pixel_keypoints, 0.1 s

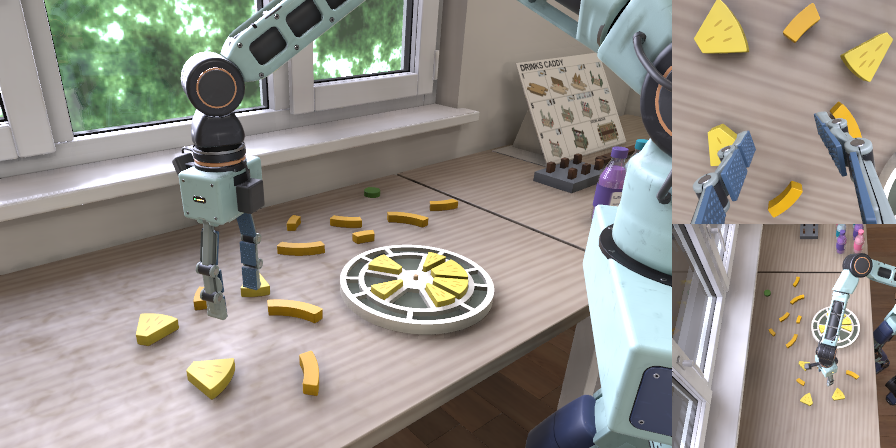R -141 91 721, 1 91 42, 42 -39 82, 70. Base. Camera 466, 0 -91 -42

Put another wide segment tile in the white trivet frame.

R354479507347619508380573506 B500500500
